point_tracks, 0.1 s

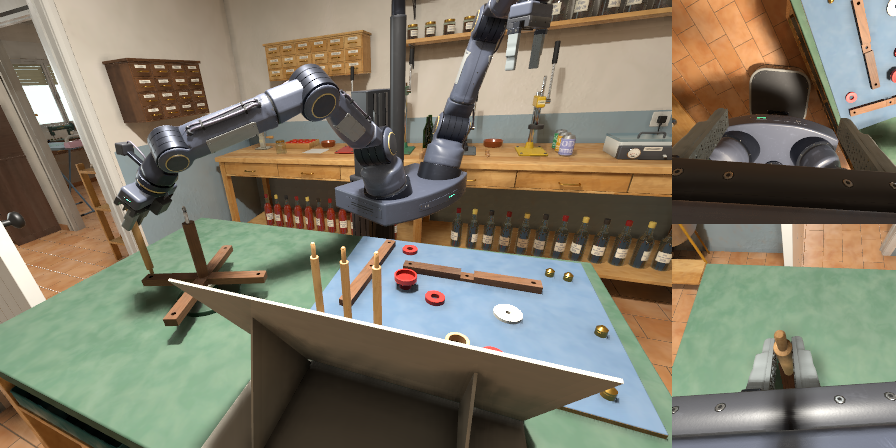R -458 -4 693, -64 62 46, 22 -42 88, 15. L 453 -388 745, 7 91 42, -79 31 -53, 110. Base. Camera 459, -7 -91 -42
0: (150.9, 184.9, 0.638)
1: (125.3, 224.3, 0.678)
2: (137.7, 217.9, 0.709)
10: (531.6, 3.5, 0.695)
11: (508.7, 64.0, 0.711)
12: (533.9, 62.3, 0.780)
base: (0.000, 0.000, 0.000)

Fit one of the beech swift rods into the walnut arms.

0: (150.0, 186.6, 0.639)
1: (127.1, 224.5, 0.684)
2: (134.3, 220.8, 0.702)
